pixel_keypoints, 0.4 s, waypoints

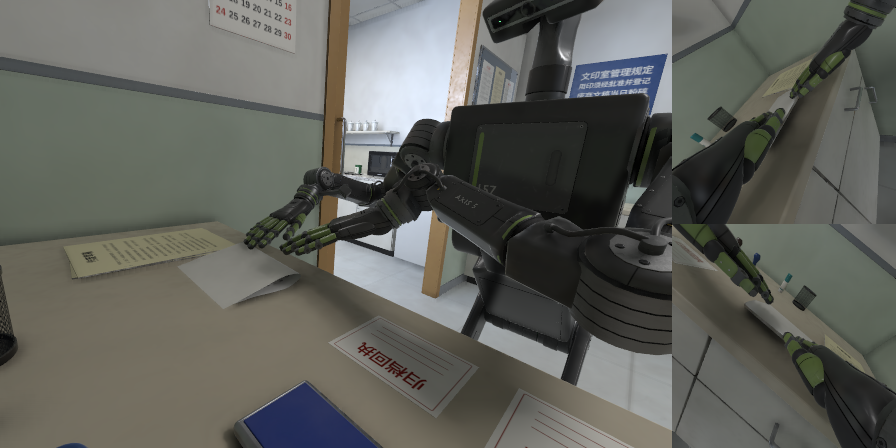R -117 70 719, -13 99 1, -54 -6 -84, 29, tips 56 104 75, 26 143 98, 4 152 104, -18 145 98, -40 123 85. L 1 85 572, -28 92 26, 96 27 7, 30, tips 56 -104 75, 27 -144 97, 4 -153 102, -18 -145 98, -40 -124 84. Camera 1055, 6 -97 -23

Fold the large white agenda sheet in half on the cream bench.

R459429509461503514446501506t500500500i500501499m500501499r500500500l500499501 L548438455542537456516528457t500500500i500500499m500500500r500500499l500499499
